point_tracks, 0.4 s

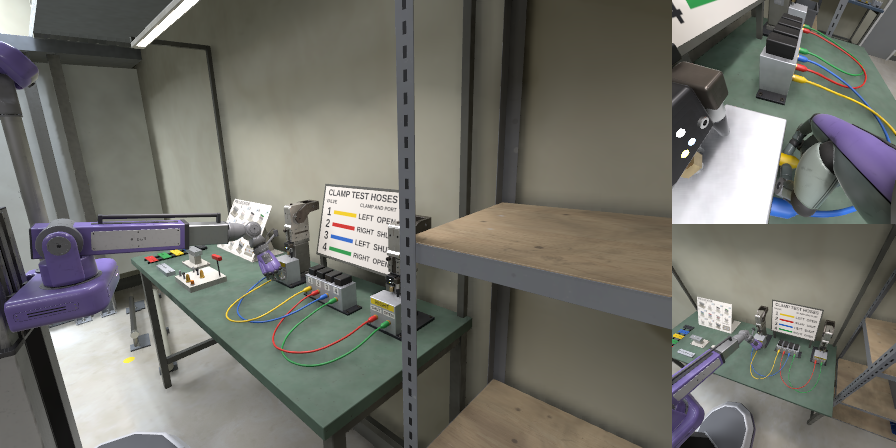R -226 225 1456, 23 77 59, 49 43 -76, 0, tips 13 37 104, 19 59 103, 7 32 70, -7 29 63, -17 31 56. Base. Camera 586, -6 -97 -24
0: (270.1, 256.8, 1.386)
1: (279.2, 276.5, 1.464)
2: (281.0, 279.1, 1.449)
3: (0.013, 0.037, 0.104)
4: (0.019, 0.059, 0.103)
5: (0.007, 0.032, 0.070)
6: (-0.007, 0.029, 0.063)
7: (-0.017, 0.031, 0.056)
base: (0.000, 0.000, 0.000)

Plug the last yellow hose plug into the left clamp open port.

0: (270.2, 256.9, 1.386)
1: (279.2, 276.6, 1.464)
2: (281.0, 279.2, 1.449)
3: (0.013, 0.036, 0.104)
6: (-0.009, 0.029, 0.062)
7: (-0.018, 0.031, 0.056)
